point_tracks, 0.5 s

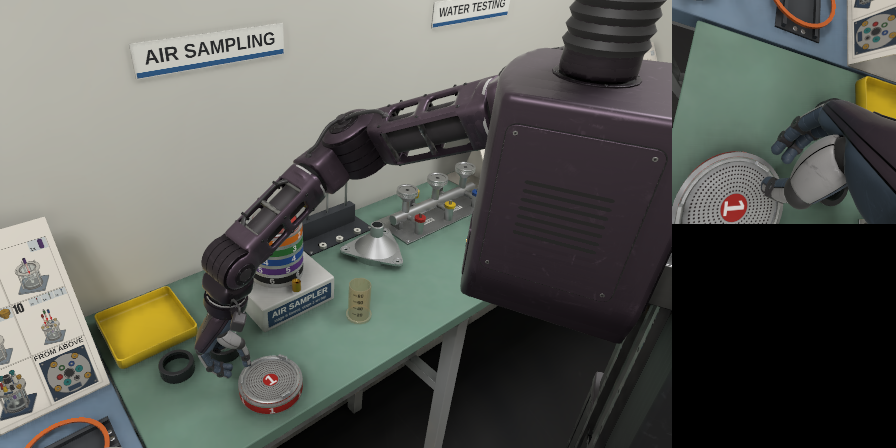R -164 231 827, 43 74 52, -90 40 17, 22, tips 13 22 104, 20 57 105, 5 56 106, -8 34 55, -18 33 50. Base. Camera 1487, 1 -84 -54
0: (192.8, 317.1, 0.765)
1: (246.0, 359.7, 0.824)
2: (223.8, 368.7, 0.831)
3: (0.013, 0.022, 0.104)
4: (0.020, 0.057, 0.105)
5: (0.005, 0.056, 0.106)
6: (-0.008, 0.034, 0.055)
7: (-0.018, 0.033, 0.050)
base: (0.000, 0.000, 0.000)

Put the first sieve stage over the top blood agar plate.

0: (195.4, 326.8, 0.771)
1: (247.9, 367.0, 0.832)
2: (226.0, 376.6, 0.838)
